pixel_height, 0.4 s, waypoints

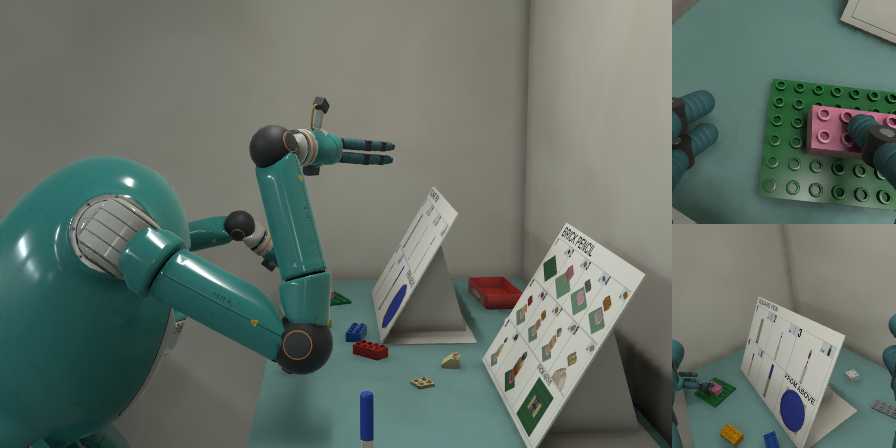R 22 136 1574, 51 7 86, 85 12 -51, 126, tips 0 -75 146, 12 74 147, -12 74 147. L -66 510 2139, 69 64 33, 44 -3 -90, 85, tips 0 50 145, 12 -51 147, -12 -51 147. Base. Camera 548, 0 17 99, 100 1 0

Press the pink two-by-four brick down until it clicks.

R350146411500500500500 L310283029501499504503t500503501i500501500m500500500 B500500500
